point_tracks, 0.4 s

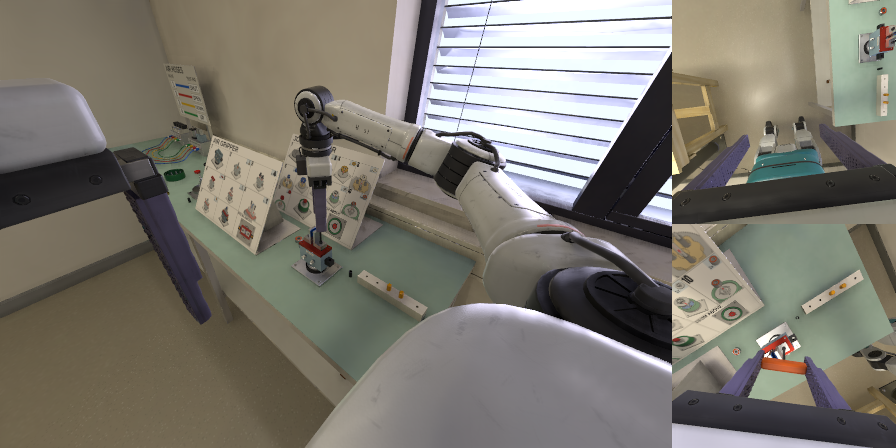R -41 -17 632, 0 82 58, 15 57 -81, 71. L -163 99 169, 0 82 58, 64 -44 63, 128. Base. Head -50 35. Camera 541, 0 -82 -57
0: (316.6, 171.6, 0.563)
1: (317.0, 206.9, 0.669)
2: (320.5, 226.9, 0.596)
10: (-77.5, 224.9, 0.100)
11: (199.6, 300.7, 0.215)
12: (-98.9, 494.0, 0.123)
base: (0.000, 0.000, 0.000)
head: (-0.872, 0.611)

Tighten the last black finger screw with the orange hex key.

0: (316.7, 171.7, 0.564)
1: (316.7, 207.9, 0.666)
2: (320.8, 225.7, 0.601)
10: (-77.1, 224.6, 0.100)
11: (199.5, 300.5, 0.215)
12: (-98.6, 493.5, 0.123)
